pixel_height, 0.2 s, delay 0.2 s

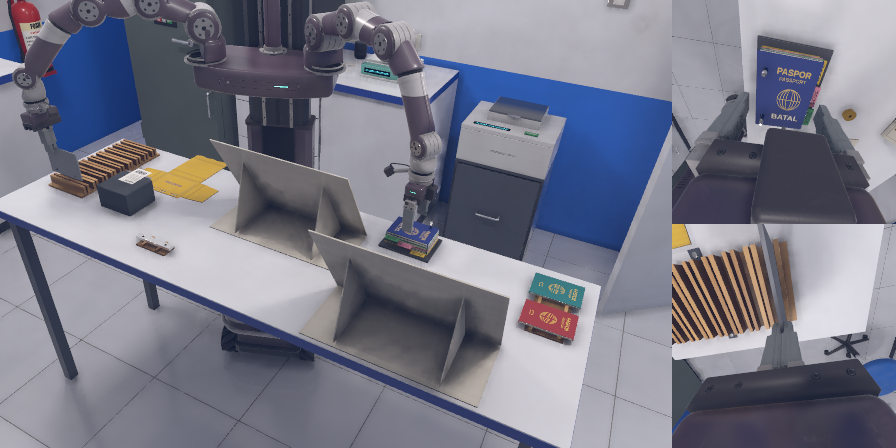R -857 780 1533, 7 100 -4, -47 0 -88, 3. L 247 830 1265, -1 100 -1, -50 -1 -87, 94. Base. Camera 915, 2 56 83, 100 -3 0

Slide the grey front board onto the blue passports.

R050122215502503498497 L392195132496518515500 B500500500
